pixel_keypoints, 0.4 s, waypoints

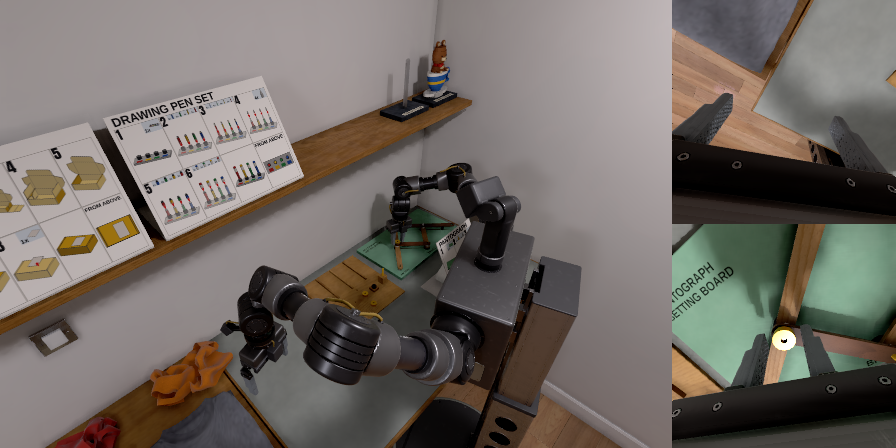R 287 78 1785, 3 80 60, 91 -27 32, 38. L -164 357 942, 4 80 59, 49 -53 69, 110. Base. Camera 1201, -4 -80 -59

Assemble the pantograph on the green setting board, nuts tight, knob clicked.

R562492500556525501564522499 L425669500448685500416747500 B500500500
